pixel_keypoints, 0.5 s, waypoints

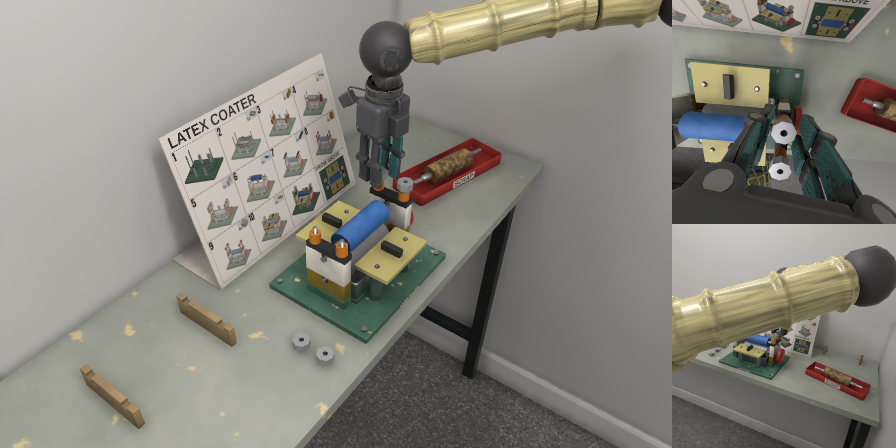R 80 -100 1099, 0 77 63, 76 -42 51, 34. Base. Camera 792, 0 -77 -63

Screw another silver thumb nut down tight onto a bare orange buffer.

R546331499539421507547415492 B500500500
